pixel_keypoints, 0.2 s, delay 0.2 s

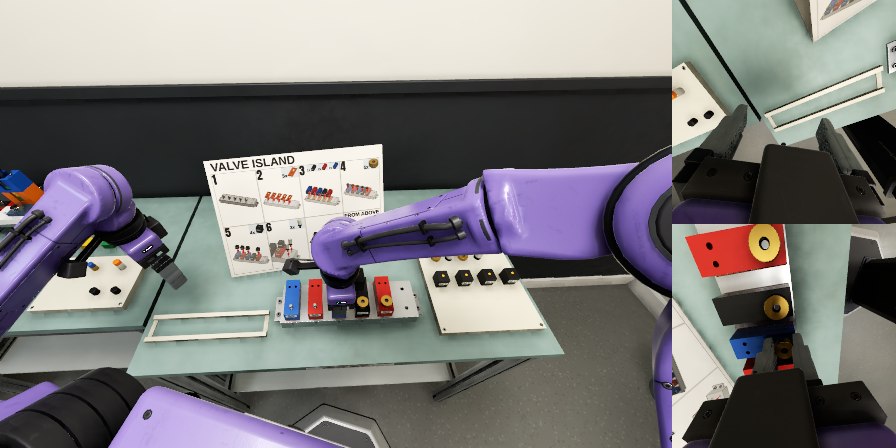R 6 171 557, 0 66 75, 8 75 -66, 23. L -359 93 533, 0 66 75, 84 41 -36, 92. Base. Head 14 49. Camera 609, 0 -66 -75

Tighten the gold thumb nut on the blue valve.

R502572496501597505503635488 L292511499 B500500500
